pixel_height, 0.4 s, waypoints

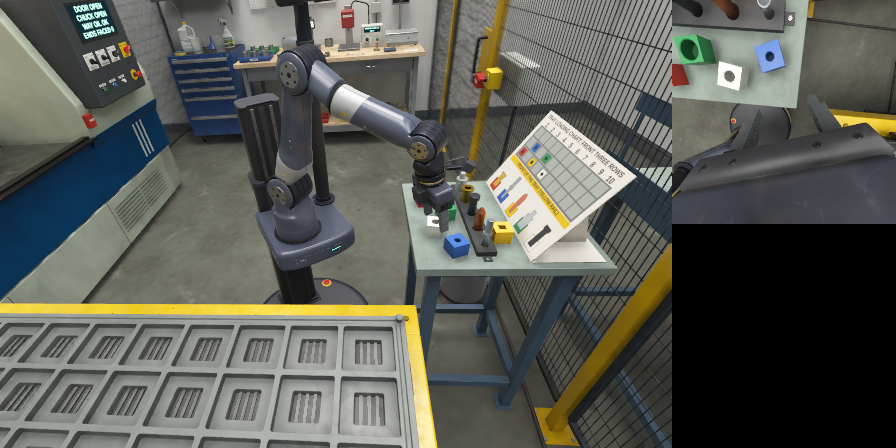R 214 522 675, 20 98 7, 29 0 -96, 66. Base. Camera 678, -5 61 79, 100 8 0

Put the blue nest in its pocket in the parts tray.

R457218125506502486500 B500500500
